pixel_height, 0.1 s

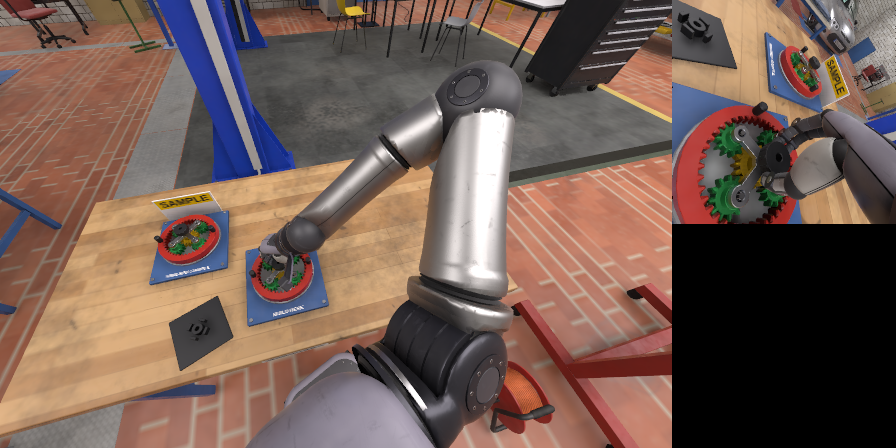R -144 513 252, 1 100 -1, -90 1 44, 26, tips 9 18 104, 20 57 105, 4 57 104, -8 35 48. Base. Head -35 54. Camera 589, 0 81 58, 100 0 0

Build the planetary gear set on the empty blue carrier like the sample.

R277263077501577501485t510518496i499493498m500496499r500501499 B500500500
